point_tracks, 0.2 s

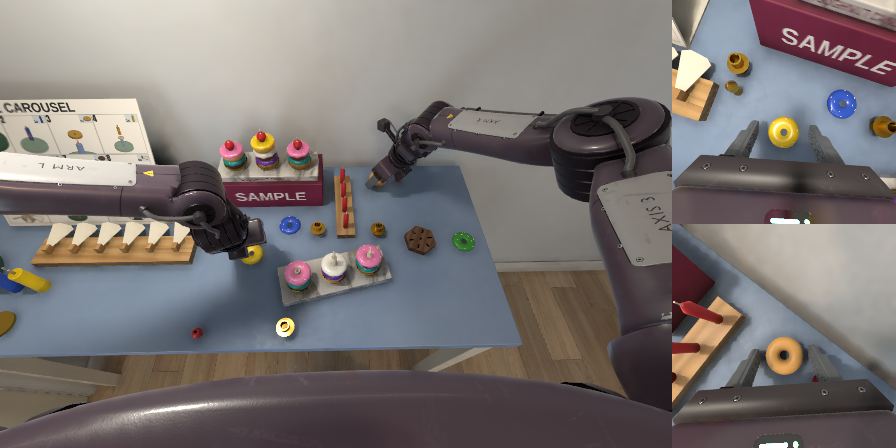R 122 -134 829, -30 25 92, 71 -58 39, 68. L -209 41 663, -11 17 98, 97 -20 14, 70. Base. Head -2 56. Camera 633, 0 -55 -83
0: (398.3, 157.0, 0.718)
1: (367.2, 184.4, 0.812)
2: (387.4, 168.5, 0.846)
10: (231.5, 233.9, 0.546)
11: (263.8, 236.5, 0.670)
12: (224.1, 244.8, 0.657)
base: (0.000, 0.000, 0.000)
head: (-0.036, 0.979)

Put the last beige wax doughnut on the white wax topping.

0: (398.1, 157.0, 0.718)
1: (367.6, 184.0, 0.813)
2: (386.8, 168.8, 0.845)
10: (231.5, 233.8, 0.546)
11: (263.7, 236.5, 0.670)
12: (224.1, 244.8, 0.657)
